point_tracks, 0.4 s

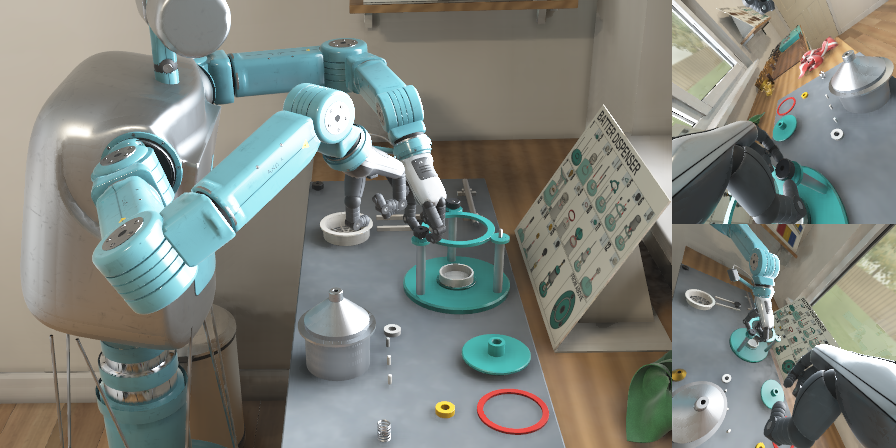R 57 1 1321, 3 89 45, 78 -30 55, 13, tips 17 27 106, 17 67 108, 6 43 74. L 147 23 1593, 3 89 45, -47 -39 79, 18, tips 17 -24 106, 17 -69 107, 7 -44 68. Base. Camera 865, -3 -89 -45
0: (374.5, 143.7, 1.267)
1: (366.4, 227.2, 1.312)
2: (384.5, 220.0, 1.330)
3: (0.017, 0.027, 0.106)
4: (0.017, 0.067, 0.108)
5: (0.006, 0.043, 0.074)
10: (423.4, 171.4, 1.538)
11: (416.4, 232.1, 1.608)
12: (428.5, 241.1, 1.578)
13: (0.017, -0.024, 0.106)
14: (0.017, -0.069, 0.107)
15: (0.007, -0.044, 0.068)
base: (0.000, 0.000, 0.000)

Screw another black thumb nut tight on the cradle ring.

0: (374.6, 143.9, 1.267)
1: (366.5, 227.4, 1.312)
2: (384.6, 220.3, 1.330)
5: (0.006, 0.044, 0.074)
10: (422.2, 170.1, 1.540)
11: (409.8, 234.2, 1.598)
12: (431.8, 236.5, 1.589)
14: (0.017, -0.069, 0.108)
15: (0.007, -0.043, 0.073)
